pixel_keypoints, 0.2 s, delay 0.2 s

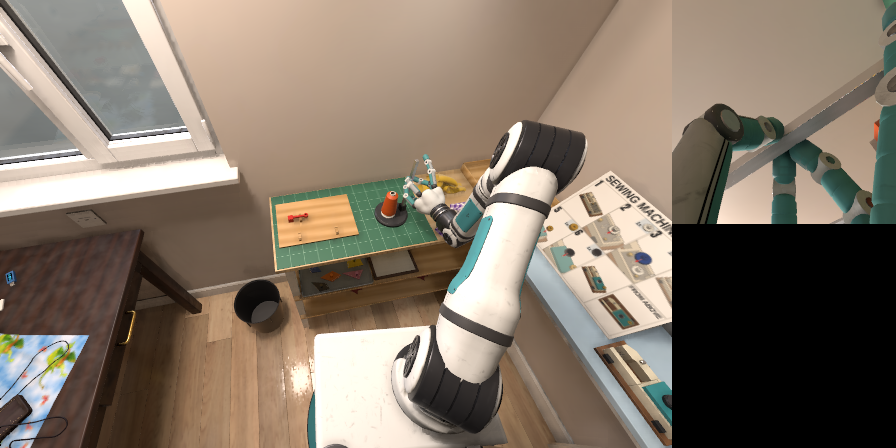R 266 -152 934, -39 -72 58, -92 29 -27, 11, tips 0 -14 144, 96 -31 142, 7 11 144, -8 12 146, -89 -29 145. Camera 838, 0 -60 -80

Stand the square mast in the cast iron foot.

R596472492581435495571440492t500494500i504499497m505505500r496506500l494499497
